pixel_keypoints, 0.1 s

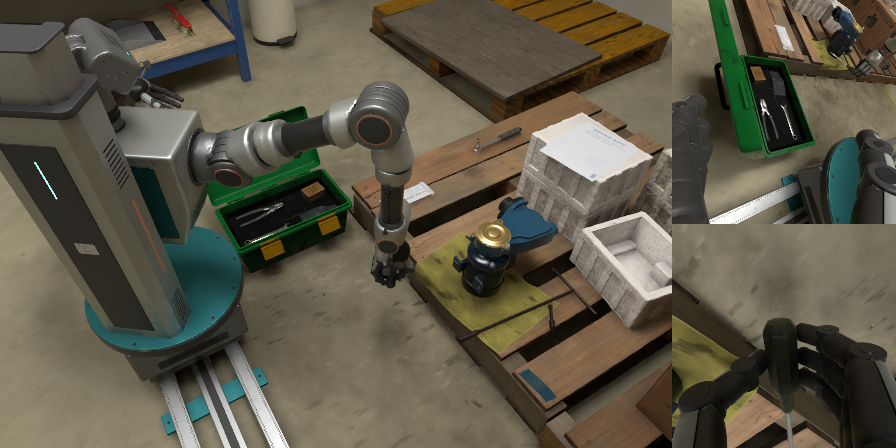R 152 140 1438, 4 69 73, -98 -11 16, 21, tips 0 -21 145, 23 18 147, 0 18 147, -23 18 147. L -514 -363 1636, 87 44 24, 8 35 -93, 126, tips 0 76 145, 23 -74 147, 0 -74 147, -23 -74 147. Base. Camera 1399, -4 -69 -72

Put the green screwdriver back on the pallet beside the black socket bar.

R556532496559575497549573496t500522491i500487495m500488495r500487495 L299297500t500500500 B500500500
